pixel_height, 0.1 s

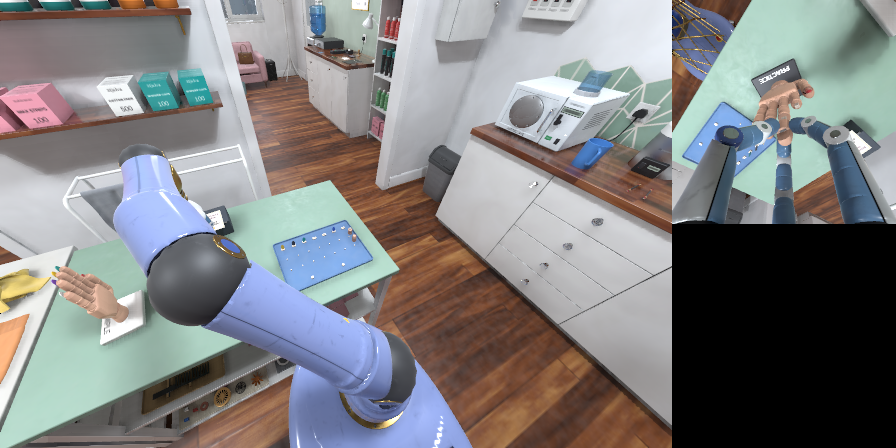R -361 479 380, -1 100 2, -62 -2 78, 13, tips 0 -15 147, 14 7 147, -12 7 147. Base. Camera 731, 0 72 69, 100 0 0

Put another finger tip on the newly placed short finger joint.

R203244250500500500487t500509496i488492493m511494494 B500500500
